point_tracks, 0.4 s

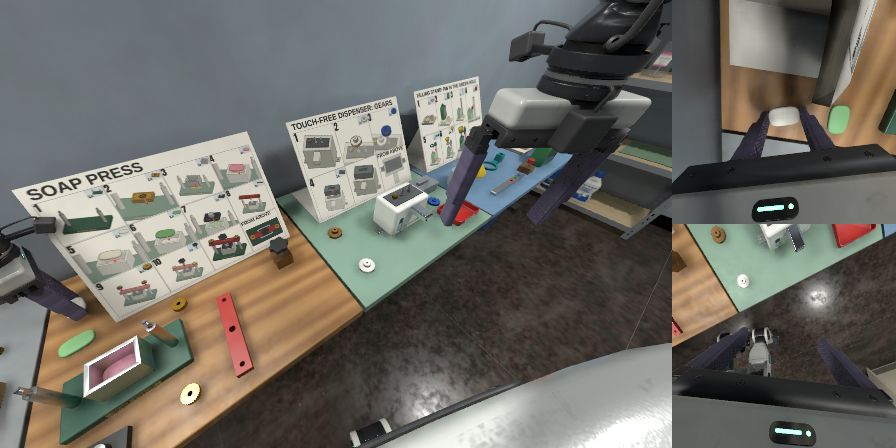R 239 -14 346, 0 72 70, 100 -2 1, 128. L -587 181 508, 0 71 70, 80 42 -43, 55. Base. Camera 1278, 0 -72 -70
0: (542.6, 136.4, 0.262)
1: (444.0, 214.6, 0.345)
2: (540.4, 213.2, 0.347)
10: (20.0, 274.2, 0.424)
11: (77.5, 314.0, 0.492)
12: (67.0, 295.0, 0.524)
base: (0.000, 0.000, 0.000)

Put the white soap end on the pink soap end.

10: (-1.7, 273.6, 0.387)
11: (61.2, 317.5, 0.454)
12: (55.6, 295.3, 0.488)
